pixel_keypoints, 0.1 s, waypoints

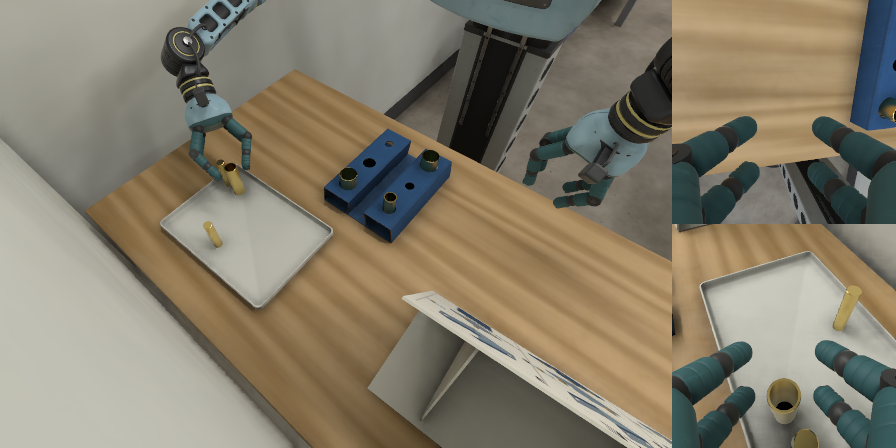R -201 -108 698, 36 93 10, -90 38 -21, 41, tips 18 -29 131, 19 29 131, -19 30 131, -19 -29 131. L 325 -63 557, -17 41 90, -75 -64 15, 36, tips 19 27 132, 19 -26 131, -19 -26 131, -19 26 132. Base. Camera 594, -3 -56 -83

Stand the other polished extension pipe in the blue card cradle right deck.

R368322499408406498379420500t500506500i500495500m500494500r500506500 L781361500699421499728453501i500500500m500500499r500501499 B500500500
